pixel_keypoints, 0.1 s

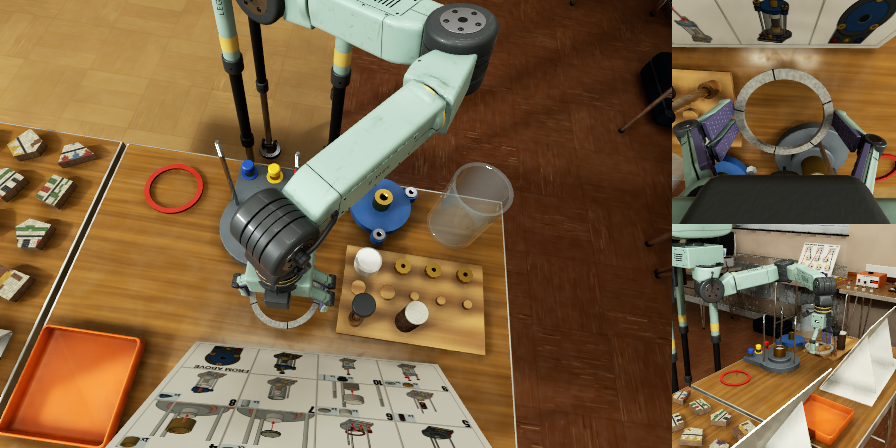R -81 112 611, -8 42 90, -99 -11 -4, 113. Base. Camera 1457, 8 -42 -90

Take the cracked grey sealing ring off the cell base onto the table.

R445573527488612522410600523 B500500500
